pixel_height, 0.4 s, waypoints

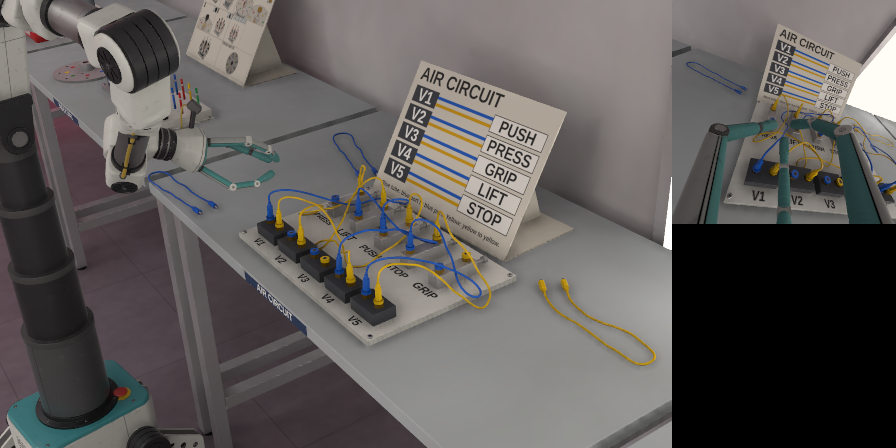R -184 737 1618, 84 41 36, 34 10 -93, 23, tips 0 -18 199, 15 9 200, -16 9 200. Base. Camera 902, -3 48 88, 100 7 0

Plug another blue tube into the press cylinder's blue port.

R295142168499452541499i500500500m500500500 B500500500
